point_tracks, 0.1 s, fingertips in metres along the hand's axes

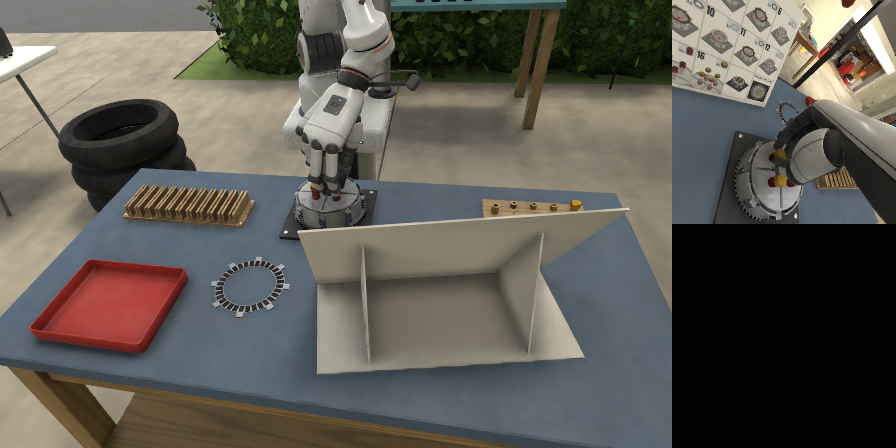R -1 -85 942, -4 76 64, -55 52 -65, 10, tips 22 51 177, 34 84 178, 9 81 177, -14 61 79, -31 59 72. Base. Camera 636, -7 -77 -64
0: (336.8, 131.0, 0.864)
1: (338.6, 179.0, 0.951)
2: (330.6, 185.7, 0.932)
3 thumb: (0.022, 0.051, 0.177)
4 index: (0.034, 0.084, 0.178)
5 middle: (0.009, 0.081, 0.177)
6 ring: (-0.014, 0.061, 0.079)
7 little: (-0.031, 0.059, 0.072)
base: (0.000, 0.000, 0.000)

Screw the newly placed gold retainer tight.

0: (337.5, 132.5, 0.859)
1: (339.2, 180.9, 0.944)
2: (331.3, 184.0, 0.936)
3 thumb: (0.024, 0.063, 0.173)
4 index: (0.033, 0.077, 0.176)
5 middle: (0.008, 0.077, 0.176)
